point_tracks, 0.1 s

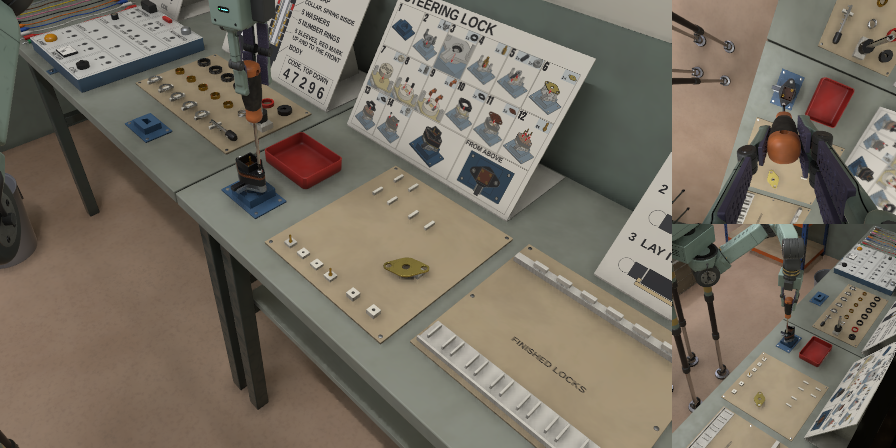R -133 -227 877, 0 73 68, 46 -60 65, 31. Base. Camera 682, 0 -73 -68
0: (240.2, -1.9, 0.795)
1: (239.3, 83.3, 0.860)
2: (257.7, 68.9, 0.894)
base: (0.000, 0.000, 0.000)

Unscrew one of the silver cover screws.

0: (240.0, -3.9, 0.793)
1: (236.9, 78.5, 0.865)
2: (259.8, 70.1, 0.885)
